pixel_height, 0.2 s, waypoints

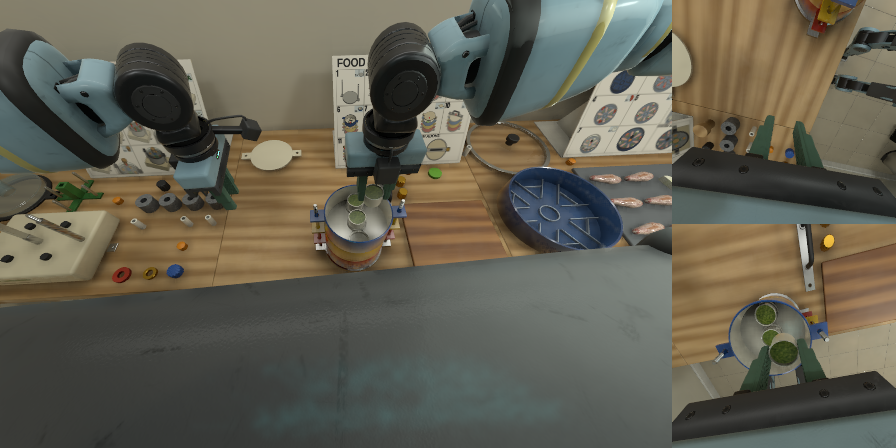R 71 338 261, 1 100 0, 100 -1 7, 37. L -208 357 266, 1 100 0, 10 0 -100, 27. Base. Head -6 60. Camera 559, 0 87 50, 100 0 0

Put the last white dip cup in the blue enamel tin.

R368205219500500500495 L230196202 B500500500 E501499
